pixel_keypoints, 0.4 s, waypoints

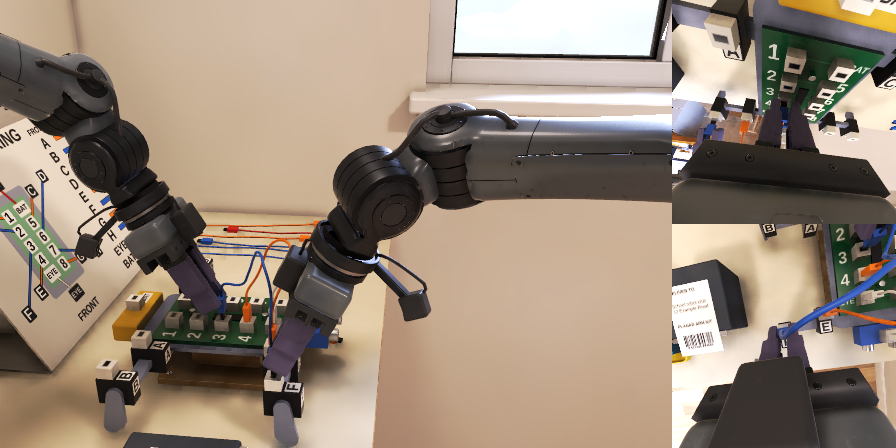R -57 137 685, -46 80 39, 11 -38 92, 13. L -157 91 811, 50 82 28, 11 -38 92, 13. Base. Camera 504, 0 -92 -38

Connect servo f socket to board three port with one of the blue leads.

R497570503443710512447693495 L318497504376609496372621511 B500500500
